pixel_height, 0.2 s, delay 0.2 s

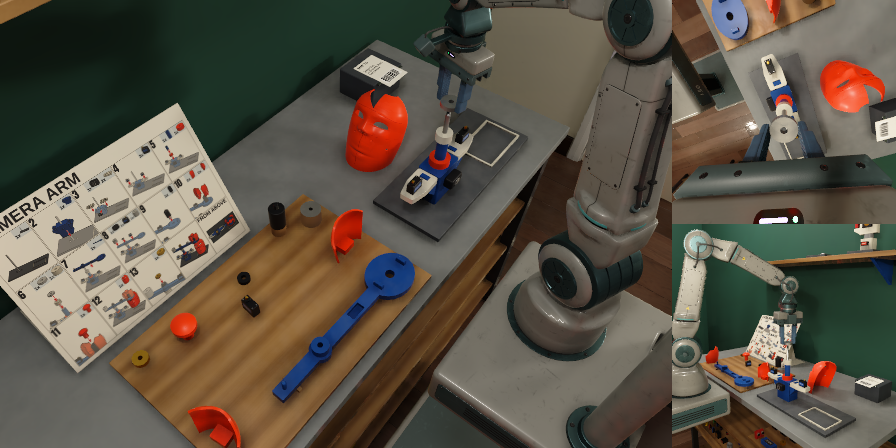R 218 680 845, 0 100 0, -58 0 81, 39. Base. Camera 946, 0 78 63, 100 0 0

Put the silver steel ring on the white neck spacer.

R449108242500500500490 B500500500
